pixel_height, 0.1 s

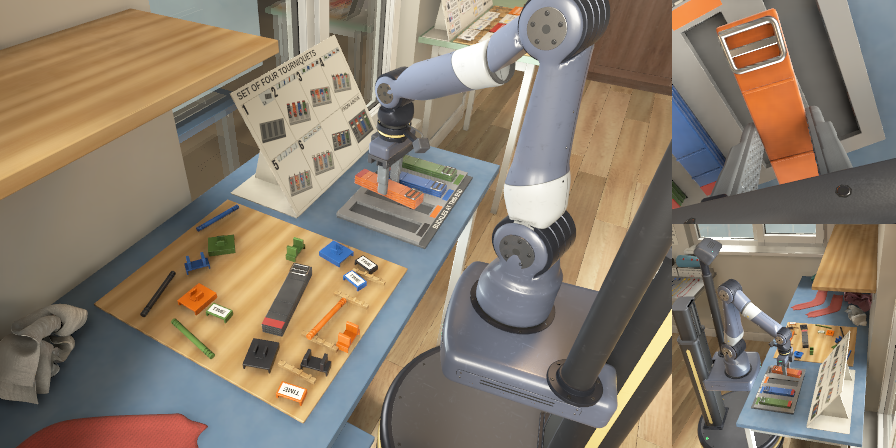R 120 627 923, -1 100 -1, -61 -1 -79, 37. Base. Camera 698, 0 63 78, 100 0 0

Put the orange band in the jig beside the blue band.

R398182061501487499463 B500500500
